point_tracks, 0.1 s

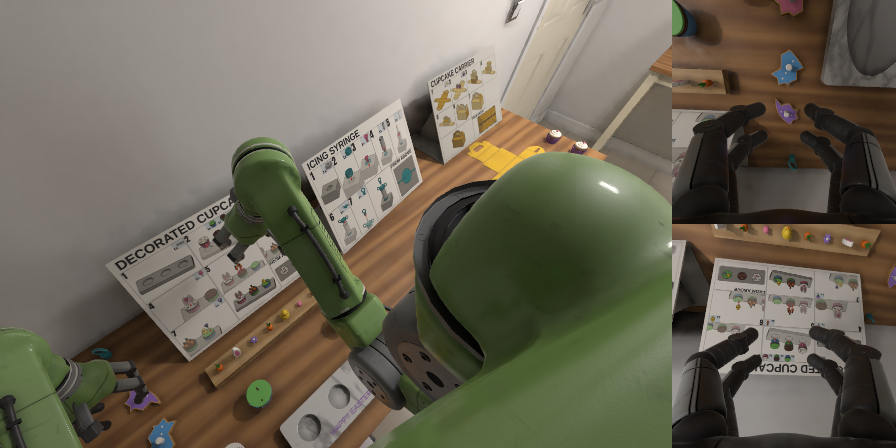R -171 25 624, -33 34 88, -64 60 -47, 56, tips 18 -36 147, 18 36 147, -18 36 147, -18 -36 147. L -394 323 575, 1 62 78, -73 54 -42, 42, tips 19 29 147, 18 -29 146, -18 -28 146, -18 28 146. Base. Camera 804, 0 -62 -79
0: (254.1, 213.2, 0.518)
1: (262.4, 224.2, 0.642)
2: (232.4, 248.3, 0.606)
3: (0.018, -0.036, 0.147)
4: (0.018, 0.036, 0.147)
5: (-0.018, 0.036, 0.147)
6: (-0.018, -0.036, 0.147)
10: (73.2, 387.3, 0.481)
11: (98.7, 415.6, 0.561)
12: (133.7, 388.9, 0.588)
13: (0.019, 0.029, 0.147)
14: (0.018, -0.029, 0.146)
15: (-0.018, -0.028, 0.146)
16: (-0.018, 0.028, 0.146)
base: (0.000, 0.000, 0.000)

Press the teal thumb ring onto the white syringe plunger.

0: (254.3, 213.3, 0.519)
1: (262.5, 224.2, 0.642)
2: (232.4, 248.4, 0.606)
3: (0.018, -0.036, 0.146)
6: (-0.018, -0.037, 0.146)
10: (62.4, 364.0, 0.514)
11: (87.0, 395.4, 0.593)
12: (121.4, 367.4, 0.623)
13: (0.019, 0.031, 0.147)
14: (0.018, -0.031, 0.147)
15: (-0.018, -0.031, 0.147)
16: (-0.018, 0.031, 0.147)
